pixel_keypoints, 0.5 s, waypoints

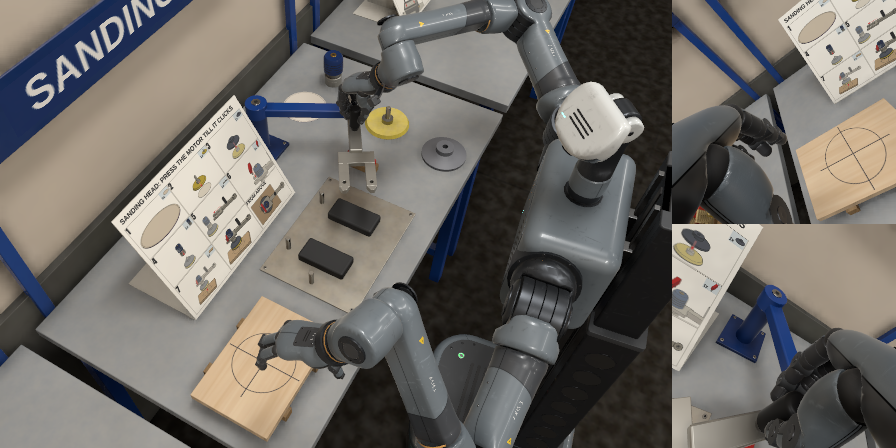R 44 -251 1490, -1 60 80, -77 -52 38, 16, tips 16 31 123, 25 63 124, 6 65 124, -14 59 121. L -51 222 1054, -1 60 80, 93 30 -22, 96, tips 17 13 122, 29 -106 123, 6 -107 125, -18 -107 121. Base. Camera 2119, 1 -60 -80

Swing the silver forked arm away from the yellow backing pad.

R490317463493382466488372464t505529488i499483494m500489496r500500500 L464648501500719500435682501 B500500500
